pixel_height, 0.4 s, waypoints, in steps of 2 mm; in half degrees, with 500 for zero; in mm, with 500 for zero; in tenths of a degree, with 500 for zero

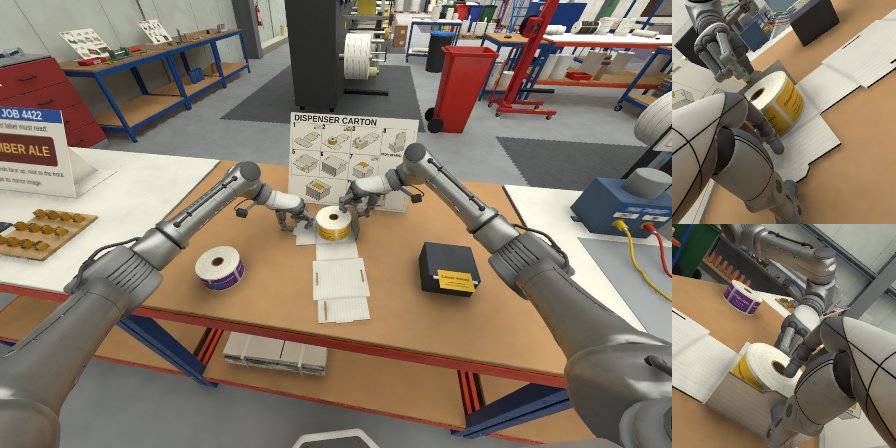R 48 505 572, -41 91 -3, -91 -41 -6, 19, tips 16 26 122, 17 76 123, 7 47 80, -11 43 71. L -117 561 562, 20 98 2, -98 20 -7, 20, tips 16 -26 122, 17 -76 124, 7 -47 80, -11 -44 71. Base. Camera 1428, 0 69 72, 100 0 0

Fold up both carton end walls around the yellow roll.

R352214459500500500499t500499500i500500500m500500501r500500499 L299229432500500499499t500498501i500500500m499500500r499500500 B500500500
